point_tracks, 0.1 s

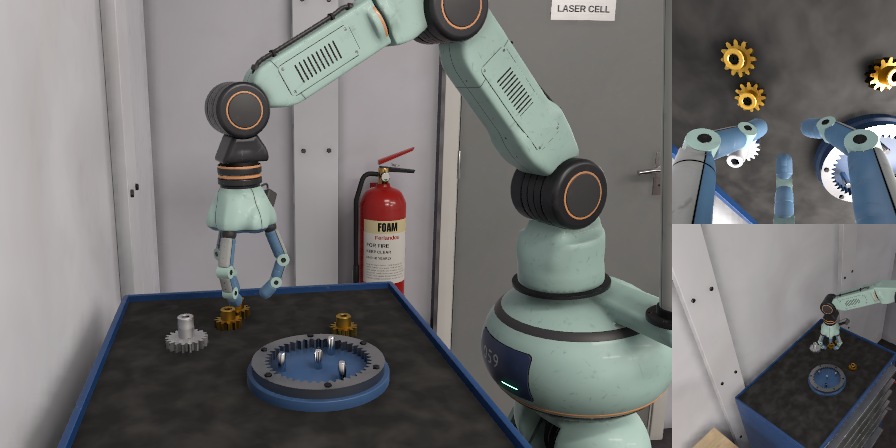R -129 93 933, 1 98 22, 66 15 -73, 40, tips 0 -28 146, 24 14 147, -24 14 147. Base. Camera 364, 0 -98 -22
0: (240.1, 205.2, 0.907)
1: (232.2, 284.1, 0.955)
2: (255.9, 293.7, 0.911)
3: (0.000, -0.028, 0.146)
4: (0.024, 0.014, 0.147)
5: (-0.024, 0.014, 0.147)
base: (0.000, 0.000, 0.000)

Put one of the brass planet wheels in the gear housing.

0: (226.9, 204.6, 0.937)
1: (219.0, 280.8, 0.986)
2: (242.1, 290.1, 0.943)
3: (0.000, -0.027, 0.147)
4: (0.024, 0.014, 0.146)
